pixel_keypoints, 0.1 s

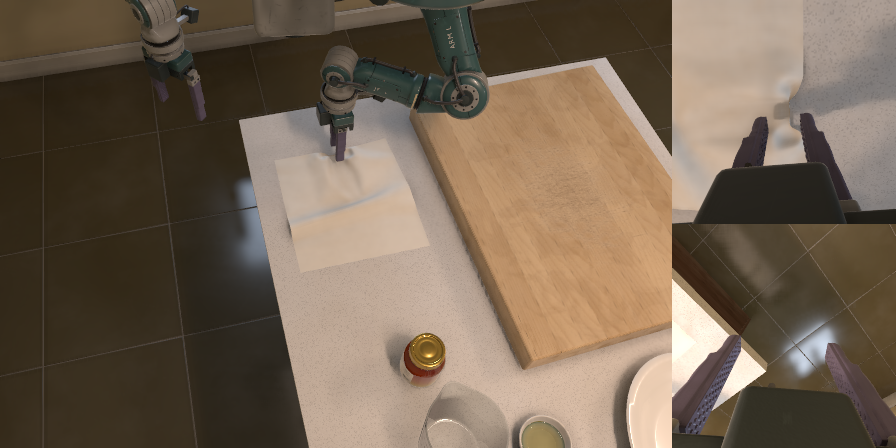R -296 -230 1153, -2 52 86, -86 -45 25, 80. L 3 -159 1257, -2 52 85, -27 -83 50, 30. Camera 1029, 2 -51 -86

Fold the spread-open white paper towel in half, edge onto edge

L501338511
